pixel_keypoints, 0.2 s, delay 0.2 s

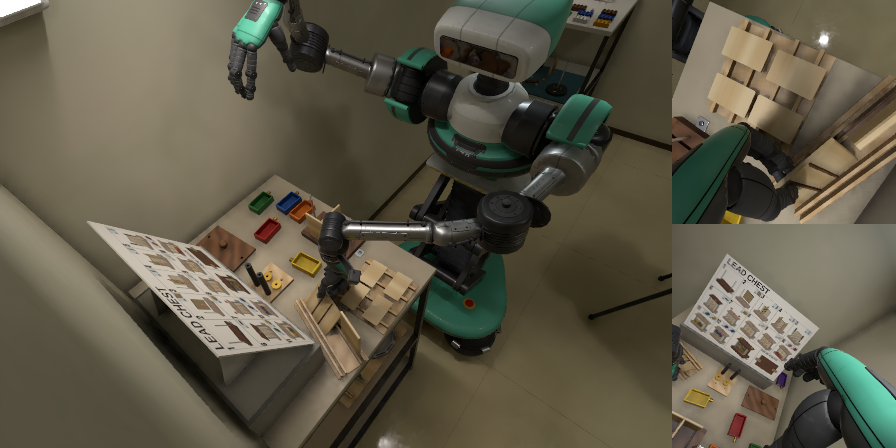R -129 -285 726, 9 62 78, -67 62 -41, 96, tips 15 -12 123, 21 106 124, 4 106 125, -13 107 122, -28 104 102. L -28 173 915, -53 71 47, -73 -10 -68, 4, tips 15 -36 124, 23 -55 126, 7 -54 125, -10 -41 60, -22 -41 54. Base. Camera 1672, -9 -62 -78

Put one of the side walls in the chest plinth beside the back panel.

R418186500 L514553494485601497490601492t500499500i500502499m500499500r500501503l501501502 B500500500
